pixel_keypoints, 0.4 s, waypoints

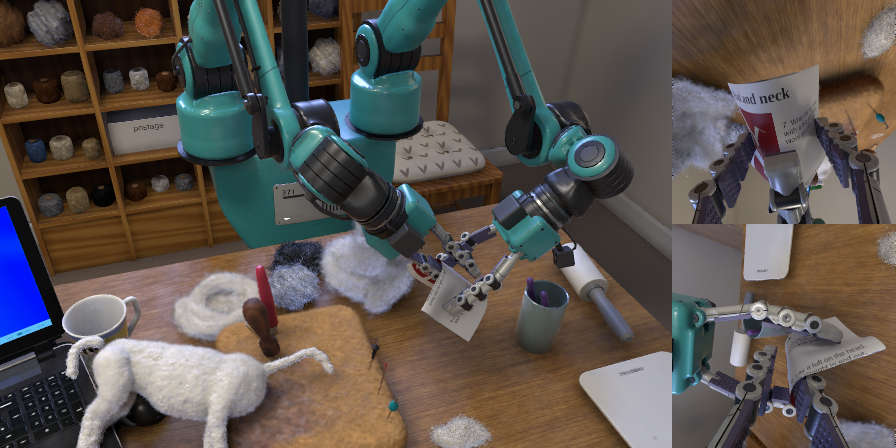R 174 68 842, 69 51 51, -70 64 32, 18. L 160 88 854, -70 63 32, 16 58 -80, 66. Camera 704, 0 -81 -58

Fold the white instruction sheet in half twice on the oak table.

R561501493628552492603581496 L676513501616615511602569492
